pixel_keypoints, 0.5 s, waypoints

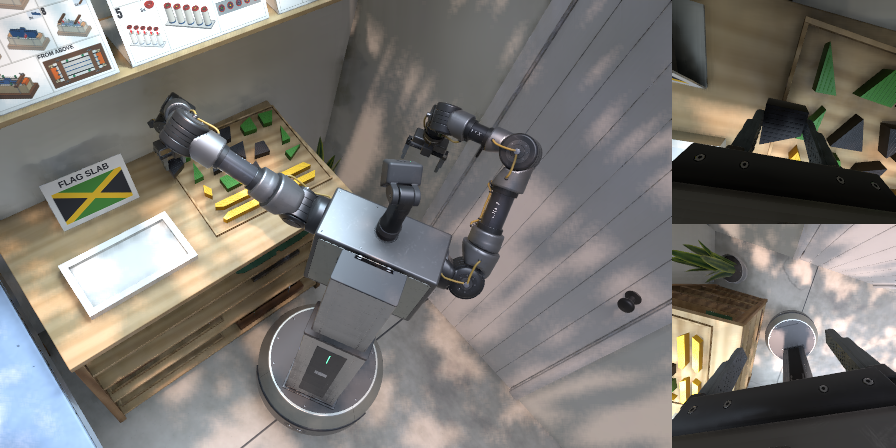R 284 -211 1741, -17 52 84, 92 39 -5, 110. L -557 -212 1785, -17 52 84, 77 -47 44, 54. Base. Camera 1574, 17 -52 -84

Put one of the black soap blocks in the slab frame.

R594371500 L288425439304451442285464443 B500500500
